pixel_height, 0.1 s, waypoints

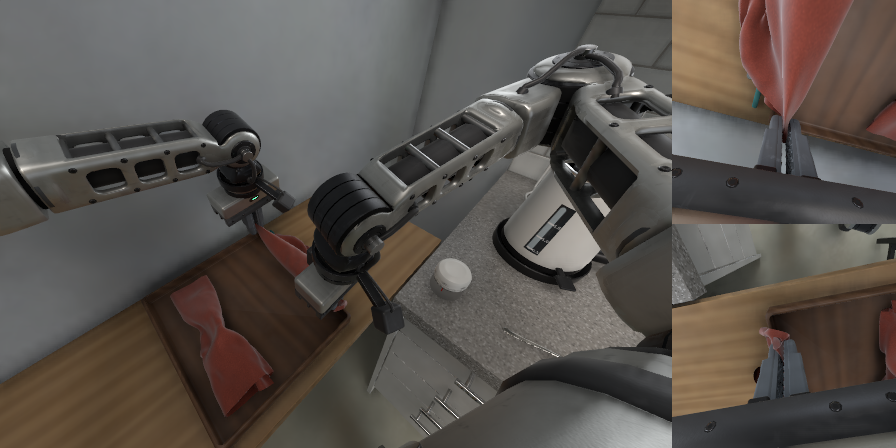R -3 364 197, -7 99 13, -68 4 -73, 3. L -167 365 360, -11 98 16, -68 5 -73, 6. Base. Head -22 45. Camera 441, 0 71 71, 100 0 0

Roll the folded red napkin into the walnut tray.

R328303075501500498497 L249229073501500498499 B500500500 E500500
